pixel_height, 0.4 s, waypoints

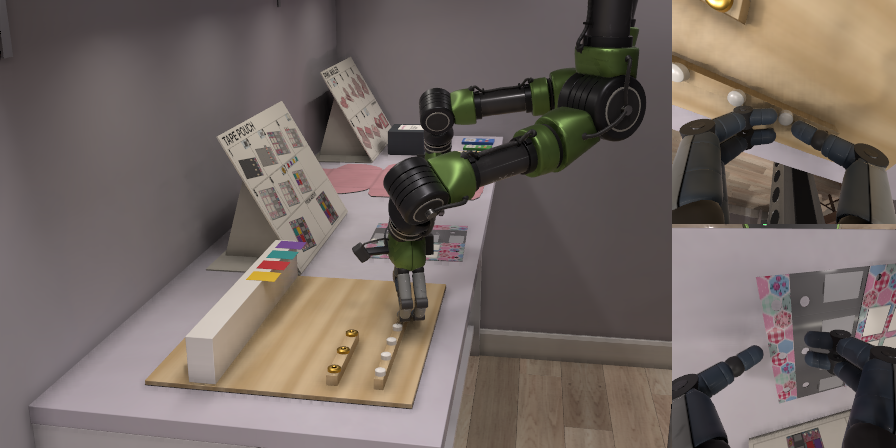R 207 532 1782, -4 98 -21, -19 -21 -96, 40, tips 0 -29 130, 12 28 130, -12 28 131. L 99 536 1240, 0 100 0, -12 0 99, 14, tips 0 16 130, 12 -15 131, -12 -15 131. Base. Camera 562, -1 29 96, 100 3 0

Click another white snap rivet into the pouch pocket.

R436214029500500500499t500500500i500500500m500500500 L406314026500500500488t500495500i500505500m500508500 B500500500
